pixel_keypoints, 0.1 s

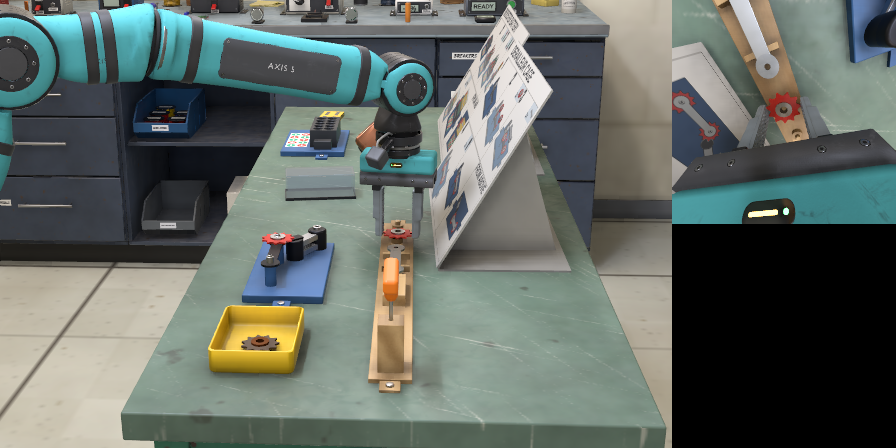R 95 6 1588, 1 95 32, -98 -6 20, 45. Camera 556, -1 -94 -33

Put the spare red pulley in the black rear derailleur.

R560380497578495498543492497
